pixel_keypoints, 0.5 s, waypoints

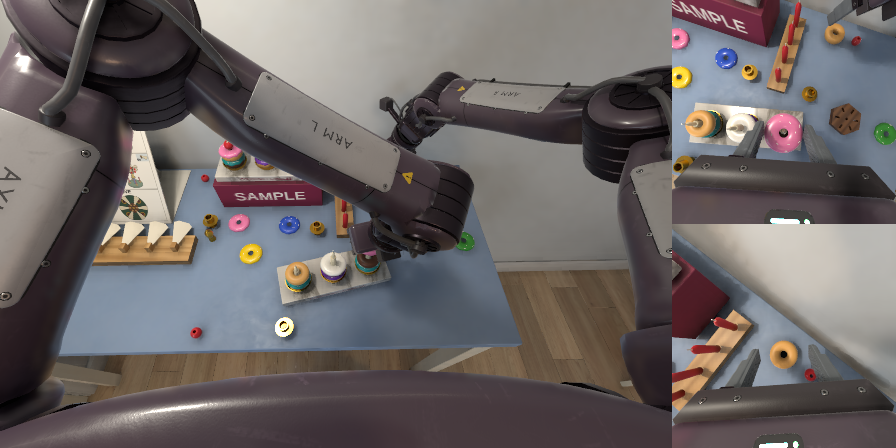R 121 -167 785, -29 25 92, 71 -58 39, 68. L 69 32 580, -10 16 98, 97 -21 14, 56. Base. Head -2 56. Camera 631, 0 -55 -83

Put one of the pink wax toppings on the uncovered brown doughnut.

R565373499532419500553395499 L551511514550518510518529511 B500500500 E499500
